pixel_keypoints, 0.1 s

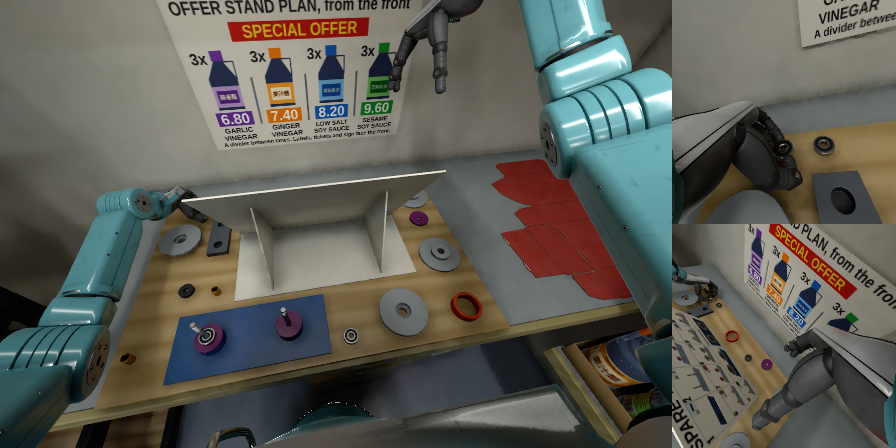R 142 -252 440, -10 88 47, -48 -46 75, 96, tips 15 -12 123, 21 106 124, 4 106 125. L -376 -35 702, 40 40 82, 50 65 -57, 15, tips 17 -25 106, 17 -66 108, 6 -44 70. Base. Camera 526, 0 -66 -75

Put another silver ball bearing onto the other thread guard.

R596161500t500500500 L326443485369480490366472484t499500500i500503499m500500497
